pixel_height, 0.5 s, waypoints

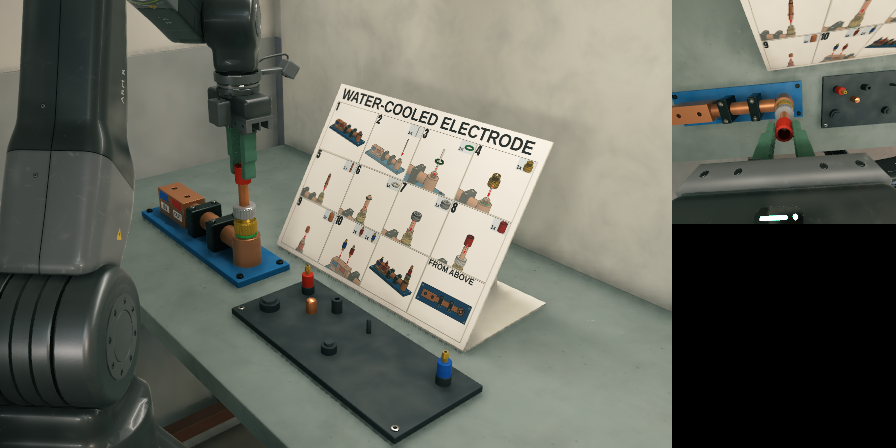R -144 380 1020, 0 100 0, 63 0 -78, 23. Base. Camera 555, 0 42 91, 100 0 0

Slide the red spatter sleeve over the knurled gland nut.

R243170171500500500478 B500500500
